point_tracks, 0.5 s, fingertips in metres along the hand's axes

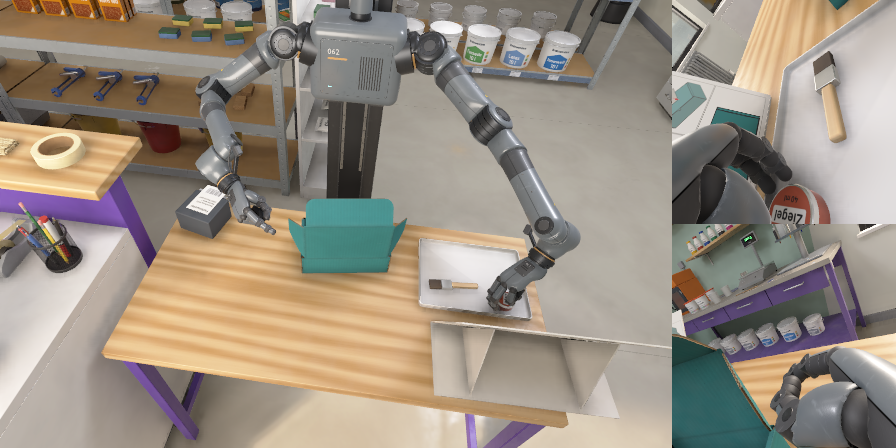R -168 -23 1092, 86 36 35, -6 77 -64, 0, tips 35 77 94, 30 110 121, 6 41 65, -13 38 60. L 461 202 1092, 4 80 60, 91 -27 30, 64, tips 16 -7 124, 27 -87 125, 6 -87 125, -13 -40 66. Base. Camera 1752, 3 -68 -73
0: (230.7, 197.6, 1.049)
1: (273.5, 211.8, 1.098)
2: (272.3, 217.4, 1.085)
3 thumb: (0.035, 0.077, 0.094)
4 index: (0.030, 0.110, 0.121)
5 middle: (0.006, 0.041, 0.065)
6 ring: (-0.013, 0.038, 0.060)
10: (515.0, 264.8, 1.020)
11: (516.7, 292.4, 1.104)
12: (492.5, 302.4, 1.079)
13 thumb: (0.016, -0.007, 0.124)
14 index: (0.027, -0.087, 0.125)
15 middle: (0.006, -0.087, 0.125)
16 ring: (-0.013, -0.040, 0.066)
base: (0.000, 0.000, 0.000)

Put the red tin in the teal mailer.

0: (230.7, 197.7, 1.049)
1: (273.5, 211.8, 1.098)
2: (272.3, 217.4, 1.085)
4 index: (0.029, 0.110, 0.121)
5 middle: (0.006, 0.041, 0.064)
10: (514.0, 266.3, 1.024)
11: (516.0, 293.6, 1.109)
12: (491.7, 303.7, 1.084)
13 thumb: (0.016, -0.006, 0.124)
